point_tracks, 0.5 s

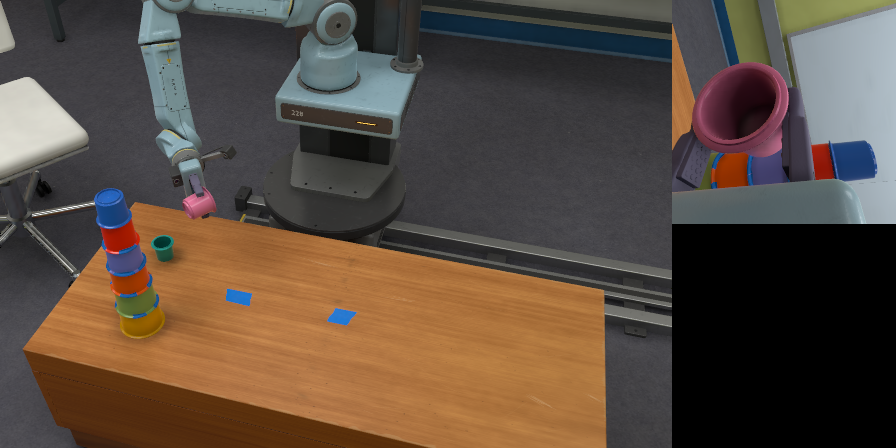R -282 -63 1459, 37 63 -69, -5 -73 -69, 49. Base. Camera 1582, 0 -75 -66
0: (185.2, 159.7, 1.541)
1: (201.4, 204.9, 1.483)
2: (195.4, 179.7, 1.435)
base: (0.000, 0.000, 0.000)

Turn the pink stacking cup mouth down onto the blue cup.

0: (145.9, 137.7, 1.530)
1: (152.3, 175.6, 1.449)
2: (165.7, 148.4, 1.430)
